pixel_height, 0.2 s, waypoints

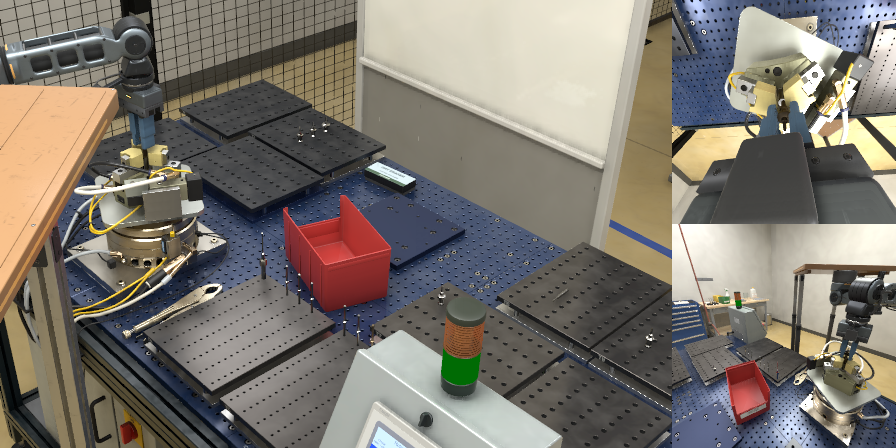R -390 936 1785, 0 100 -1, 75 -1 -66, 18. Camera 1225, 1 54 84, 100 -1 0

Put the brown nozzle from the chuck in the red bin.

R142127316500500500496
